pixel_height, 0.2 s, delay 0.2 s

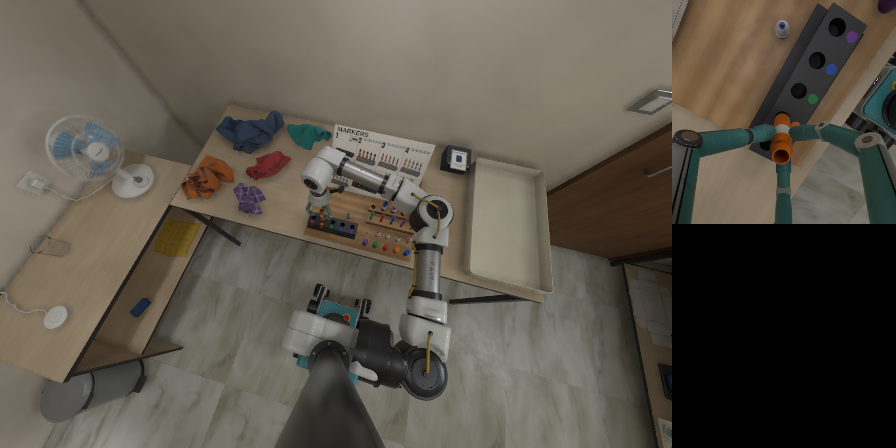R -61 878 385, 0 100 0, -26 0 -97, 15, tips 0 -16 199, 11 6 198, -12 6 199. Base. Camera 999, 0 93 36, 100 0 0

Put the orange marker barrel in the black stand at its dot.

R321214106500500500485t500517495i484489493m518486492 B500500500
